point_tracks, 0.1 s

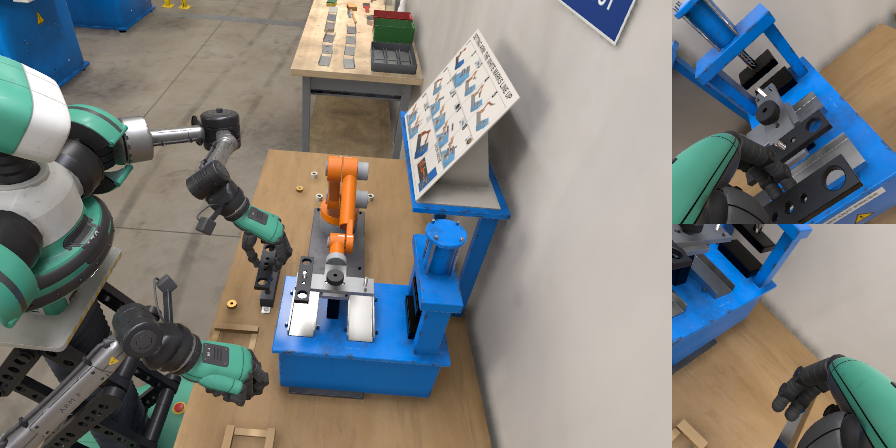R -168 270 738, -5 76 65, 99 -6 14, 37, tips 15 21 124, 24 73 125, 7 73 126, -10 40 66, -21 39 60. L -149 83 957, -6 76 65, -100 -8 -1, 24, tips 15 -28 124, 23 -67 125, 6 -67 125, -10 -42 56, -22 -41 51. Base. Camera 1005, 6 -76 -64
0: (224.8, 344.5, 0.660)
1: (215.0, 389.1, 0.734)
2: (250.5, 385.2, 0.742)
3: (0.015, 0.021, 0.124)
4: (0.024, 0.073, 0.125)
5: (0.007, 0.073, 0.126)
6: (-0.010, 0.040, 0.066)
7: (-0.021, 0.039, 0.060)
10: (263.1, 219.0, 0.879)
11: (255.1, 261.3, 0.957)
12: (275.5, 262.9, 0.957)
13: (0.015, -0.028, 0.124)
14: (0.023, -0.067, 0.125)
15: (0.006, -0.067, 0.125)
16: (-0.010, -0.042, 0.056)
17: (-0.022, -0.041, 0.051)
base: (0.000, 0.000, 0.000)

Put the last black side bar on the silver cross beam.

0: (224.8, 344.7, 0.661)
1: (215.0, 389.2, 0.734)
2: (250.4, 385.4, 0.743)
3: (0.015, 0.020, 0.124)
5: (0.007, 0.074, 0.125)
7: (-0.021, 0.039, 0.059)
10: (283.2, 207.1, 0.854)
11: (276.9, 251.8, 0.932)
12: (290.7, 252.9, 0.932)
13: (0.019, -0.064, 0.109)
14: (0.021, -0.047, 0.119)
15: (0.005, -0.049, 0.117)
16: (-0.011, -0.042, 0.057)
17: (-0.021, -0.041, 0.052)
